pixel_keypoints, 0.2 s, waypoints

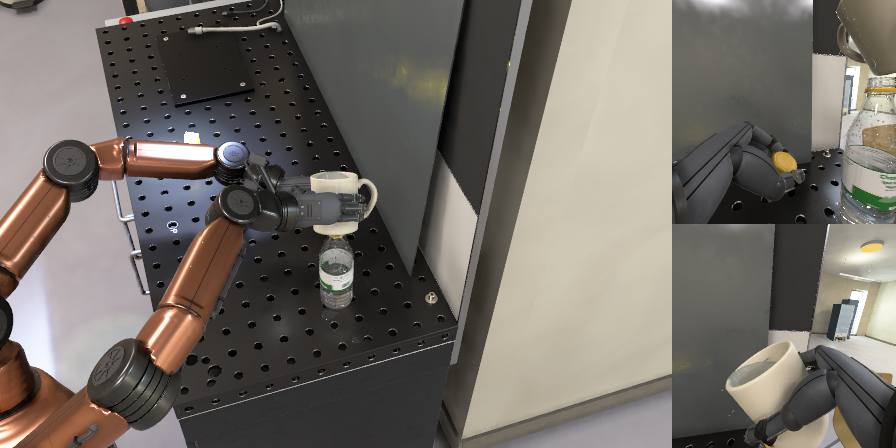R 6 -40 1345, 35 -7 93, 94 3 -35, 73, tips 12 -11 102, 17 77 107, 3 73 106, -11 75 103. L -18 -12 1540, 51 86 -2, -86 51 -5, 8, tips 14 -22 103, 14 -46 104, 5 -39 51, -8 -37 46. Camera 1260, 0 -66 -75

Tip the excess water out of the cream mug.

R475466499480461497523463501t499517503i500489501m501484497r501495500 L459411500486493500494485500t501472488i503518491m500501501r500500500
